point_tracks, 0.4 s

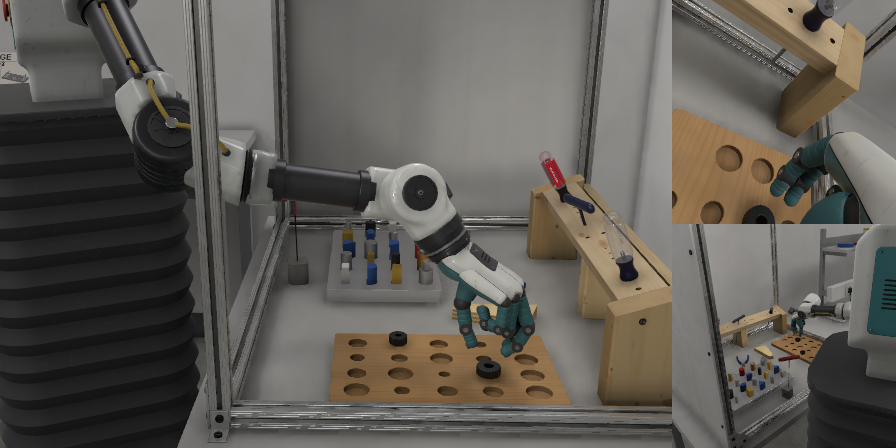R 200 152 1018, 0 95 32, 96 9 -28, 30, tips 15 24 124, 24 69 126, 6 69 125, -10 40 66, -21 39 60. Base. Camera 1315, -1 -95 -32
0: (494.4, 253.9, 0.980)
1: (469.4, 337.3, 1.025)
2: (508.1, 342.4, 1.011)
3: (0.015, 0.024, 0.124)
4: (0.024, 0.069, 0.126)
5: (0.006, 0.069, 0.125)
6: (-0.010, 0.040, 0.066)
7: (-0.021, 0.039, 0.060)
base: (0.000, 0.000, 0.000)

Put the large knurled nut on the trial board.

0: (494.2, 255.5, 0.981)
1: (468.6, 338.8, 1.026)
2: (508.8, 344.1, 1.012)
3: (0.015, 0.021, 0.124)
4: (0.024, 0.073, 0.126)
5: (0.006, 0.073, 0.125)
6: (-0.010, 0.041, 0.066)
